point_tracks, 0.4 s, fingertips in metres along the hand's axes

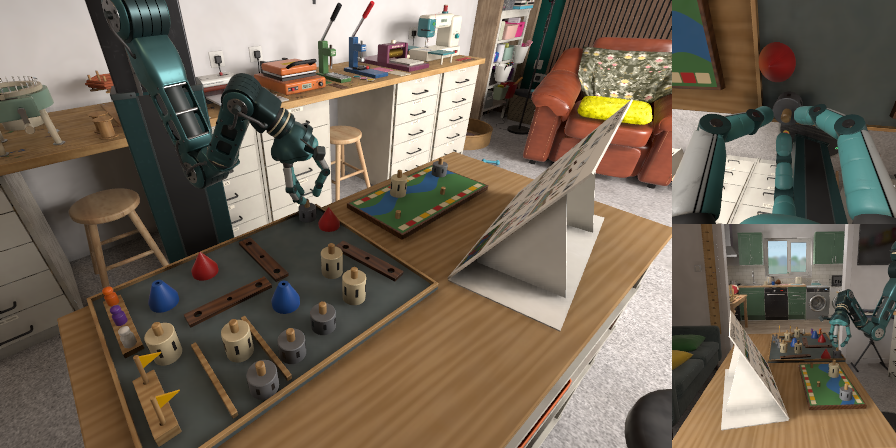R -68 -70 817, 17 80 57, -97 23 -5, 27, tips 0 -22 152, 19 11 152, -19 11 152. Base. Camera 470, -2 -83 -56
0: (292.2, 142.3, 0.748)
1: (315.0, 189.6, 0.818)
2: (294.5, 194.5, 0.816)
3 thumb: (0.000, -0.022, 0.152)
4 index: (0.019, 0.011, 0.152)
5 middle: (-0.019, 0.011, 0.152)
base: (0.000, 0.000, 0.000)

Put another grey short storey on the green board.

0: (292.5, 151.6, 0.759)
1: (312.9, 197.9, 0.829)
2: (297.6, 201.7, 0.827)
3 thumb: (0.000, -0.015, 0.152)
4 index: (0.014, 0.008, 0.152)
5 middle: (-0.014, 0.008, 0.152)
